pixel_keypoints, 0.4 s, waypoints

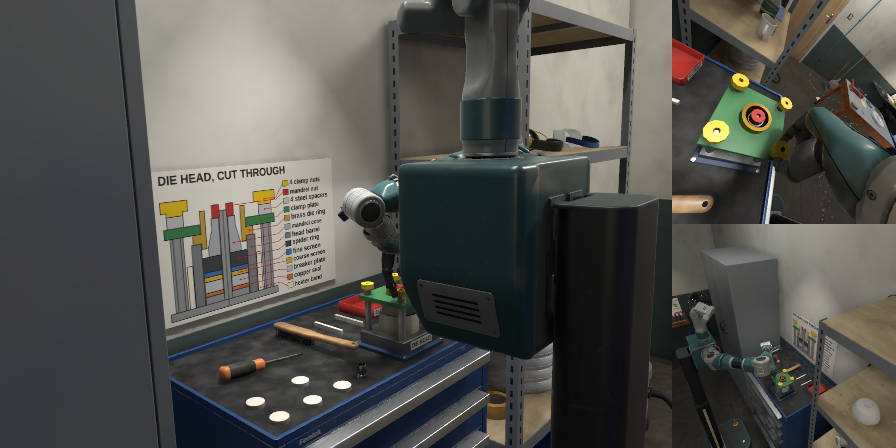R 144 145 1191, 3 99 17, 86 -11 50, 12, tips 13 28 124, 15 65 125, 6 45 63, -10 43 56, -22 42 51. Base. Camera 496, -4 -99 -16

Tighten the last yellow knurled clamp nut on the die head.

R562517501559600494569594506t499497500i501503500m500500501r500500500l500500500 B500500500
